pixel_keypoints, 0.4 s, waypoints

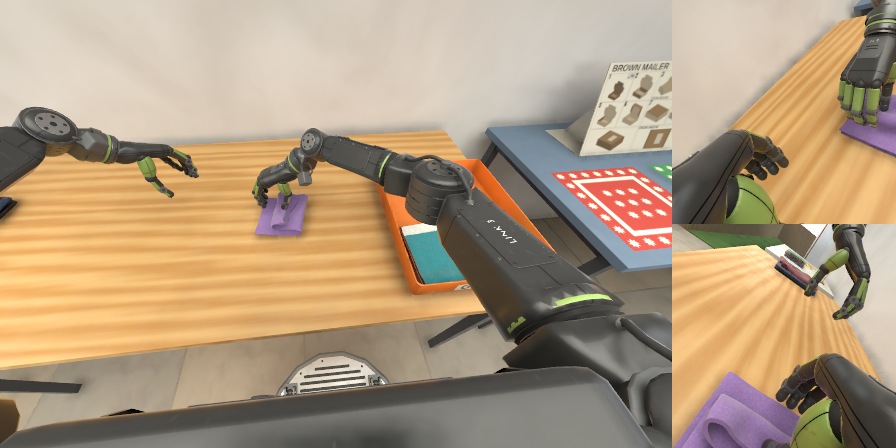R -182 -57 645, -19 67 72, -98 -12 -14, 39, tips 15 17 124, 21 71 125, 4 71 125, -12 72 121, -27 73 109. L -400 -107 578, 23 64 73, -44 74 -51, 62, tips 15 -9 125, 21 -85 126, 4 -85 125, -13 -86 122, -27 -84 110. Base. Head -5 52. Camera 524, 0 -61 -79

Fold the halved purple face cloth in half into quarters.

R432411481442466483424462484t500507500i500500500m500500500r500497500l500497500 L305373500t500500500i500500500m500500500r500500500l499496498 B500500500
